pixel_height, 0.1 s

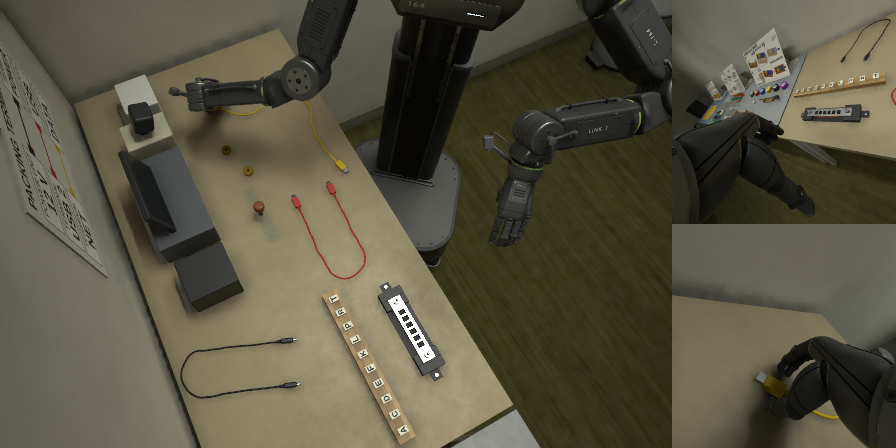R -342 1177 922, -22 97 8, 35 0 94, 37, tips 12 14 104, 20 64 105, 5 64 105, -8 33 55, -17 33 50. L 338 945 449, 0 100 0, 23 0 97, 81, tips 13 10 103, 18 -89 104, 3 -89 105, -11 -90 102, -24 -88 86. Base. Camera 1198, 1 91 42, 100 -1 0

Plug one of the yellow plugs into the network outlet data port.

R212104014500500500501t500500500m500500500l500500500 L496219253500500500500 B500500500
